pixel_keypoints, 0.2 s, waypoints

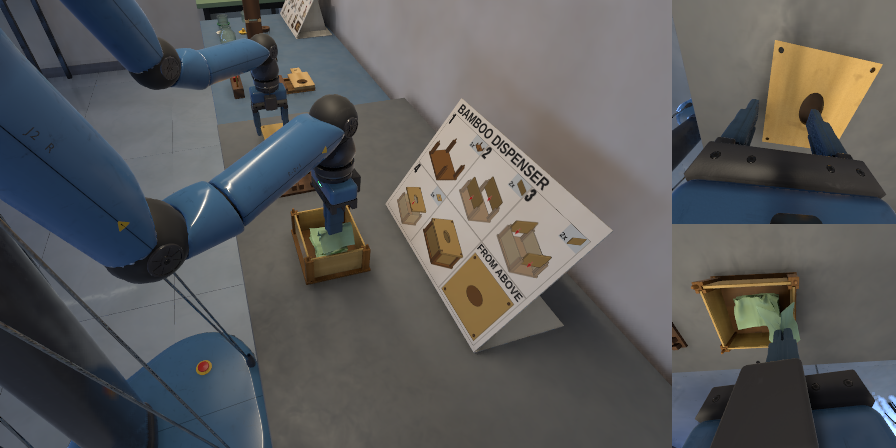R -4 3 764, 0 73 68, 40 63 -67, 2. L -187 -281 1167, 0 72 69, 96 -20 21, 68. Base. Camera 657, 0 -72 -69

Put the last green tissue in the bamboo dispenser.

R493409541492479535494486540 L431297500 B500500500
